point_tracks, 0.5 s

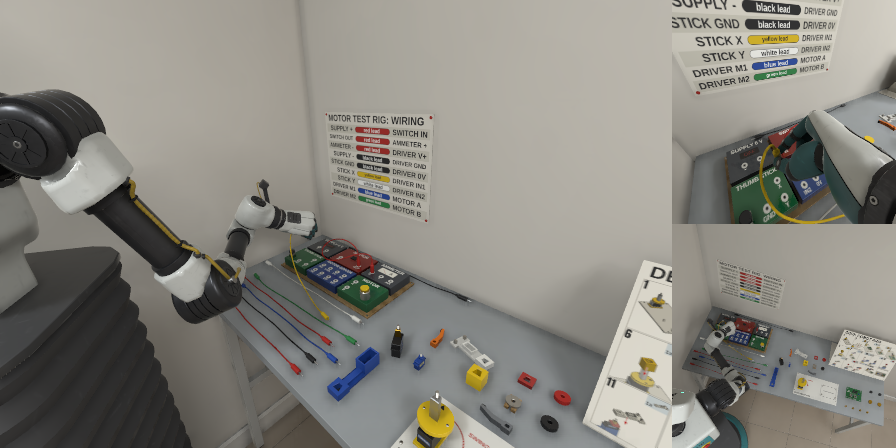R -84 23 1028, 20 45 87, 98 -17 -13, 0, tips 14 35 125, 16 55 126, 6 45 63, -10 43 56, -22 42 51. Base. Camera 580, -7 -91 -41
0: (297.4, 212.0, 0.924)
1: (305.6, 230.6, 1.030)
2: (311.7, 229.5, 1.027)
3: (0.014, 0.035, 0.125)
4: (0.016, 0.055, 0.126)
5: (0.006, 0.045, 0.063)
6: (-0.010, 0.043, 0.056)
7: (-0.022, 0.042, 0.051)
base: (0.000, 0.000, 0.000)

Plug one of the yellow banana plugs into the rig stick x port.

0: (305.8, 231.5, 0.952)
1: (308.6, 246.2, 1.061)
2: (314.6, 246.0, 1.060)
3: (0.016, 0.044, 0.122)
4: (0.018, 0.045, 0.123)
6: (-0.010, 0.042, 0.056)
7: (-0.021, 0.042, 0.051)
